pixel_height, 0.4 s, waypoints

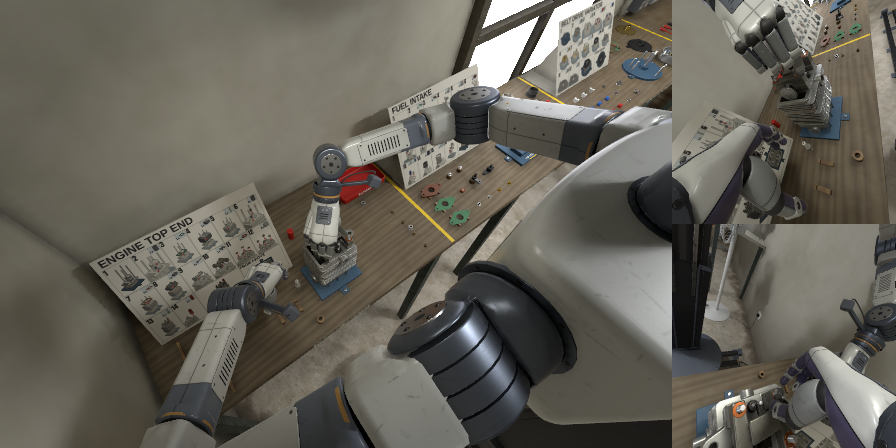R -18 721 392, 0 100 0, -15 0 -99, 13, tips 15 27 124, 15 67 125, 6 43 74, -10 40 66, -22 40 59. L -151 780 296, -1 100 0, -22 0 -98, 81, tips 15 2 124, 24 -95 125, 6 -95 125, -10 -40 66, -22 -39 59. Base. Camera 950, 0 84 54, 100 0 0

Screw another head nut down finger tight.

R329247228500415500499t500500500i500500500m499500500r500500499l500500499 L275292169500500500501t500500500m500500500r500500499l501501500 B500500500
